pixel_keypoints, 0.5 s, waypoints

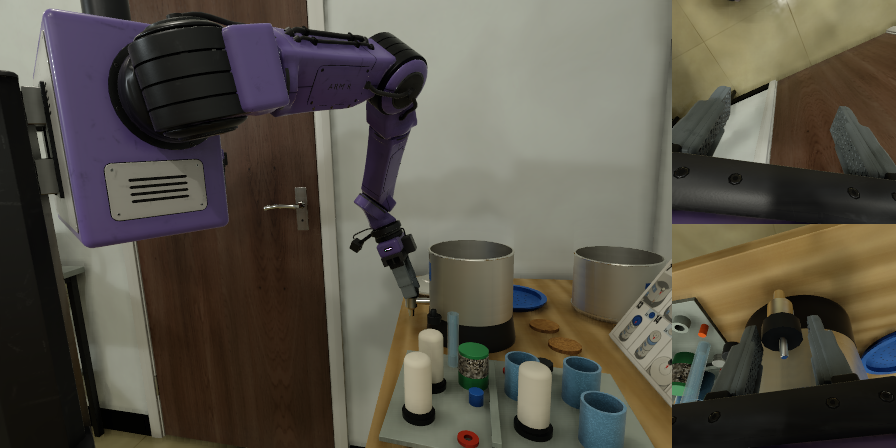R 168 144 861, 39 92 5, 32 -18 93, 43. L -339 -80 1057, 5 98 17, -63 -10 77, 94. Base. Camera 398, -6 -98 -17

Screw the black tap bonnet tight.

R553524476576600500569588496 L372389499369454500385456500 B501500500
